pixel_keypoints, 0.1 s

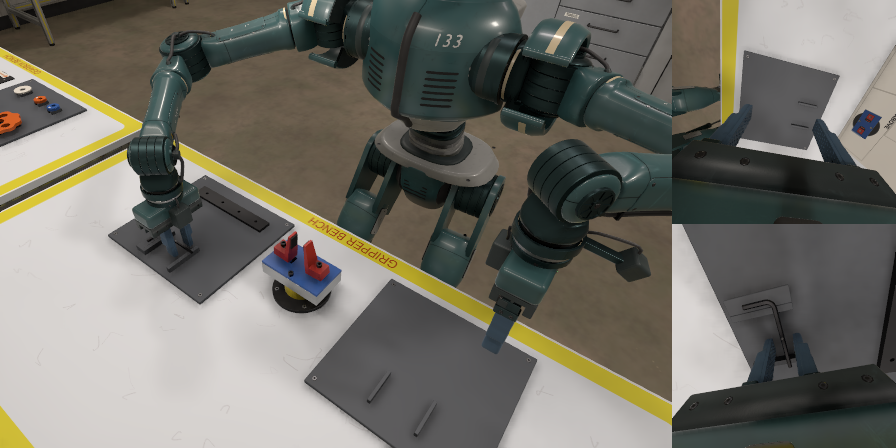R -306 40 877, -2 73 68, 60 -54 60, 26. L 213 114 555, -3 73 68, -59 54 -60, 85. Base. Camera 1459, 3 -73 -68

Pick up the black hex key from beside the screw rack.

R330459500339533509348525491
